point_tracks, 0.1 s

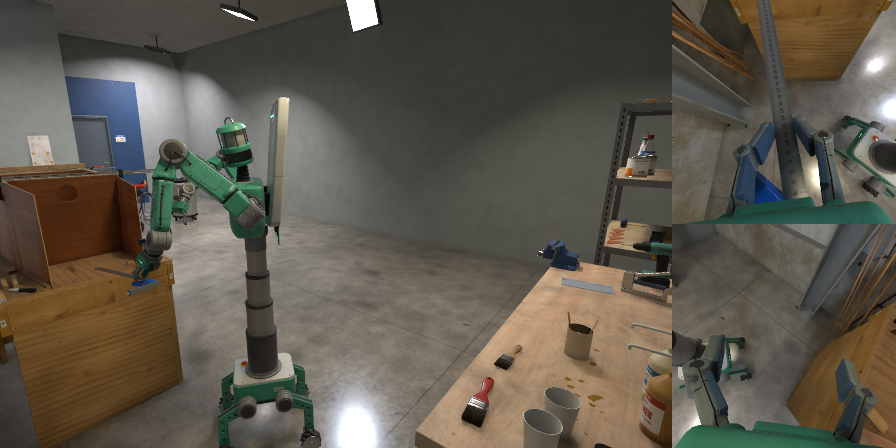R -866 -1 1947, -14 85 -50, -98 -5 20, 116. L -785 209 1470, -57 68 46, 45 -21 87, 25. Base. Camera 756, 0 -97 -24
0: (180.0, 204.2, 2.007)
1: (183.5, 223.5, 1.933)
2: (160.6, 222.3, 1.960)
10: (149.2, 256.1, 1.414)
11: (144.2, 273.2, 1.489)
12: (133.9, 277.0, 1.450)
base: (0.000, 0.000, 0.000)

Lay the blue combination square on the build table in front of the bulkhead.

0: (180.2, 204.1, 2.007)
1: (183.7, 223.4, 1.933)
2: (160.8, 222.2, 1.960)
10: (149.6, 255.8, 1.414)
11: (141.6, 273.9, 1.478)
12: (137.1, 275.6, 1.461)
base: (0.052, -0.036, -0.098)
